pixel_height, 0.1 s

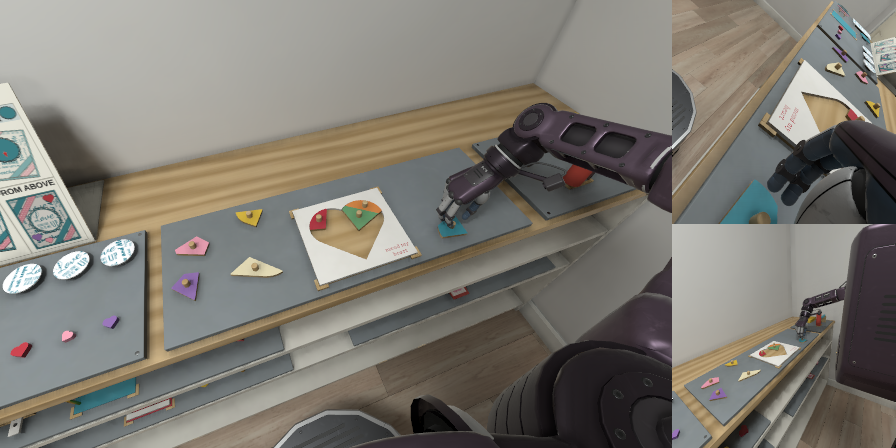R 239 474 385, 0 100 0, -96 0 -29, 24, tips 12 21 104, 20 58 105, 5 57 106, -8 34 55, -18 33 50. Base. Head -22 52. Camera 526, 0 79 61, 100 0 0

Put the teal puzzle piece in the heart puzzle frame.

R455219044500500500501t500500500i500500500m500500500r500500500l500500500 B500500500
